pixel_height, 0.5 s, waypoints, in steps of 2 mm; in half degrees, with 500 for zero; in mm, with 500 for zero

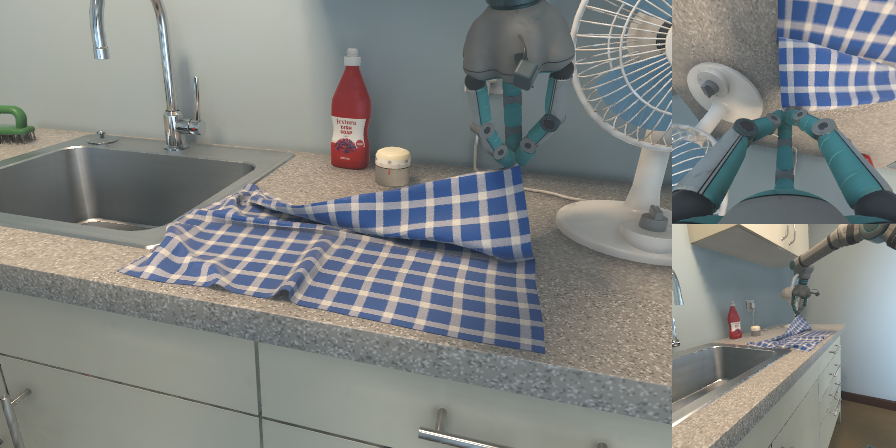R 228 161 633, 22 95 23, -74 1 67, 0, tips 0 -7 181, 8 7 182, -7 5 180. Camera 1202, 0 39 92, 100 -1 0

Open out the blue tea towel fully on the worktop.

R524179493508493489507t500517490i479486485m518488487
